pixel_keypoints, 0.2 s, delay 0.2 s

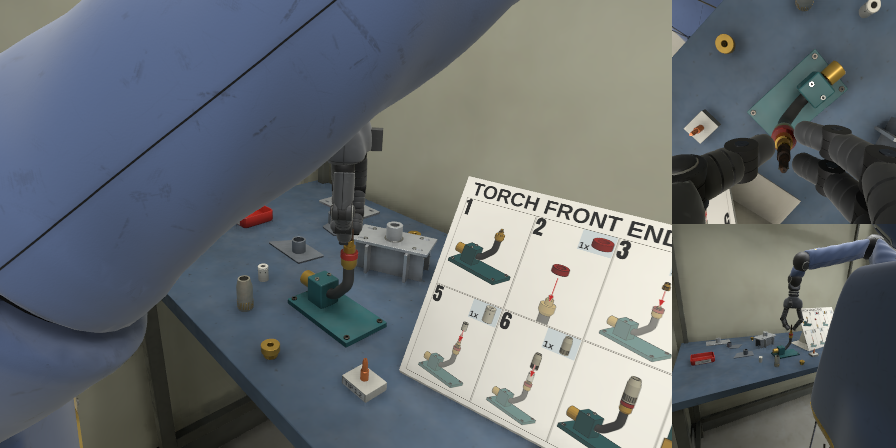R 14 3 769, -2 91 41, 11 -40 91, 15, tips 0 -19 176, 15 18 178, -15 18 178. Camera 495, 2 -91 -41

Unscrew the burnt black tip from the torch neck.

R511388504505505511512497496t500505500i500495500m500494499
